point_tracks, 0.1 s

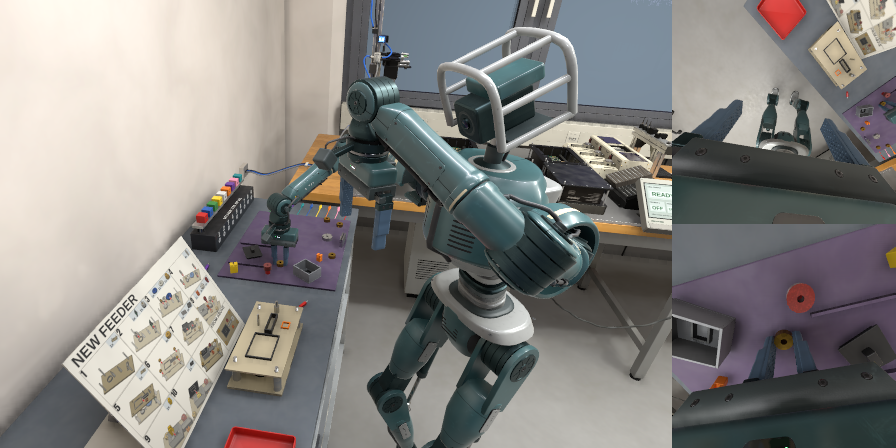R -184 122 1414, -5 87 49, -99 -11 10, 24. L 43 1 724, -5 87 48, -41 -46 79, 110. Base. Camera 824, 5 -87 -48
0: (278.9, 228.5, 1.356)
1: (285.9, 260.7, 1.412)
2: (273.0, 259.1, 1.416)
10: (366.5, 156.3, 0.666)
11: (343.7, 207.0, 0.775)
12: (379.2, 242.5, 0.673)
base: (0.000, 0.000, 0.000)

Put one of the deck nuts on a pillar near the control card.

0: (278.6, 227.1, 1.353)
1: (282.1, 259.0, 1.411)
2: (276.2, 258.2, 1.413)
10: (366.4, 156.4, 0.666)
11: (343.7, 207.2, 0.775)
12: (379.2, 242.6, 0.673)
